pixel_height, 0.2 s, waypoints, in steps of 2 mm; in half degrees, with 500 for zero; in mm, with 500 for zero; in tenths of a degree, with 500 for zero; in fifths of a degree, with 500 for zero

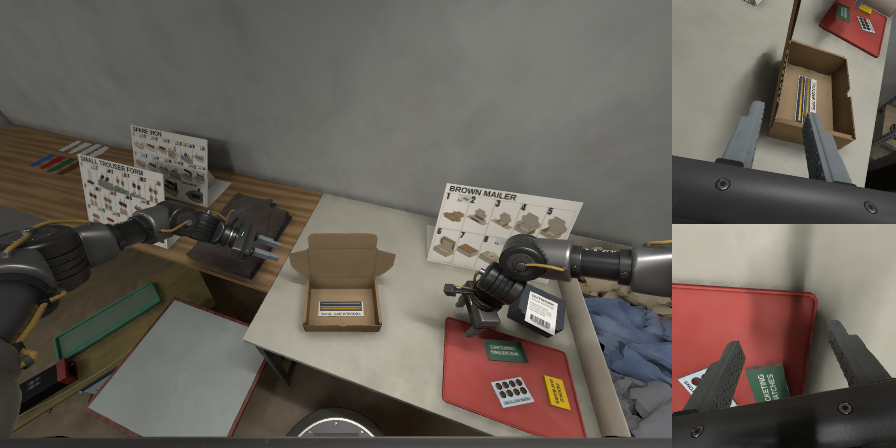R 365 711 279, 0 100 1, 3 -1 100, 74. L -179 612 442, 87 49 -3, 1 -7 -100, 35. Base. Head 0 48. Camera 1620, 0 74 67, 100 0 0

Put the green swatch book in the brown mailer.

R491329453500502500500 L275250504 B500500500
